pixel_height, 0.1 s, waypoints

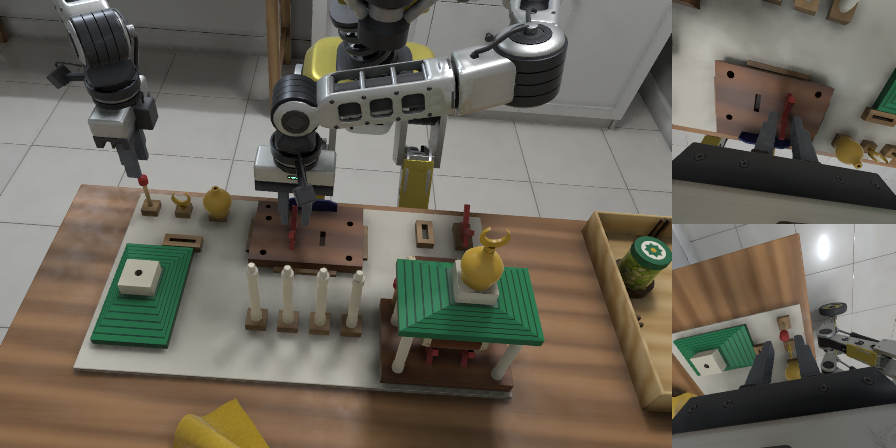R -273 578 608, 0 100 0, 4 0 100, 29. L -26 622 546, 0 100 -1, -100 0 5, 20. Base. Camera 701, 5 76 65, 100 -6 0

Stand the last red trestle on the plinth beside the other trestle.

R136160124500499500500 L332203104501499500500
